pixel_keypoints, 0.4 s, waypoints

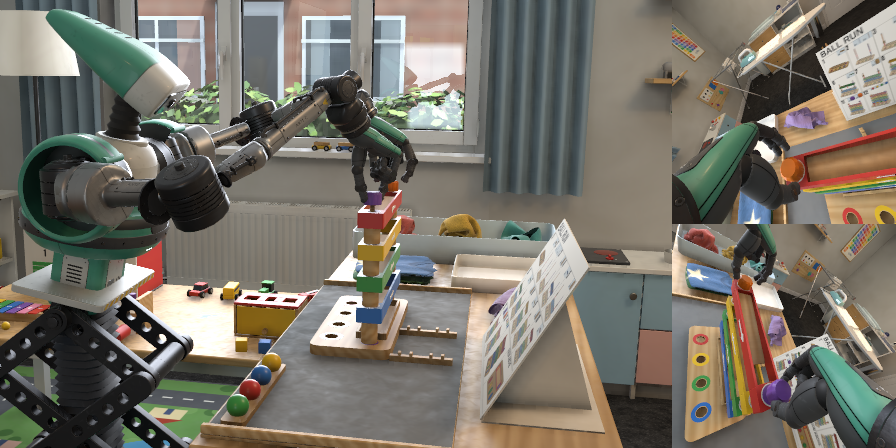R 71 -56 1514, -1 98 19, 81 -10 58, 13, tips 14 26 124, 15 64 125, 7 45 63, -10 43 56, -22 42 51. L 122 -107 1782, -1 98 18, -99 1 -11, 47, tips 15 -16 124, 24 -78 126, 6 -78 125, -10 -41 66, -21 -39 60. Base. Camera 549, 1 -98 -19

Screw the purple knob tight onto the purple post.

R537363501531457503540456498t500508499i501493498m500500500r500500500l500500500 L555354501538434501569434501t500502500i500499500m500499500r500500500l500500500 B500500500
